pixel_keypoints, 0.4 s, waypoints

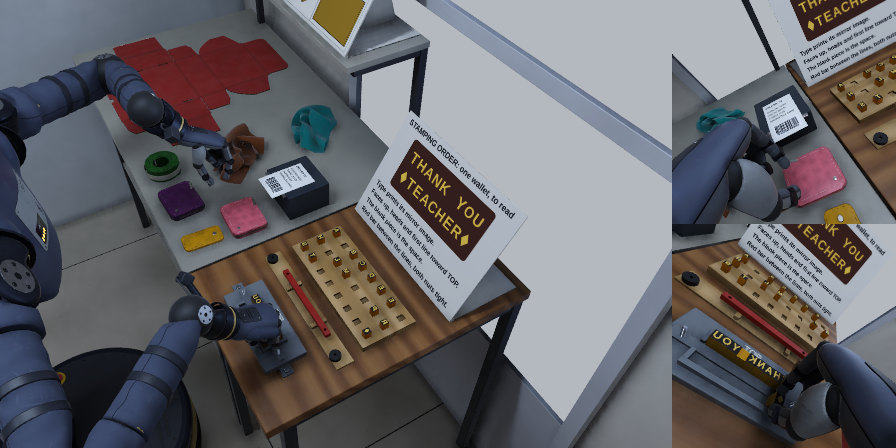R -141 225 1182, 8 64 76, 86 -42 27, 3, tips 16 34 124, 16 59 125, 6 45 62, -10 42 56, -22 42 51. L -264 -105 1354, 12 81 57, -87 36 -34, 11, tips 15 -28 124, 15 -65 125, 6 -44 74, -10 -40 66, -22 -39 59. Camera 1061, 0 -68 -73

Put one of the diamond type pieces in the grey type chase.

R417622502424673502432667501t501511497i502490496m500500500r499500501l501499501 L369357500375433499390424501t500500500i500499500m500500500r500500500l500500500
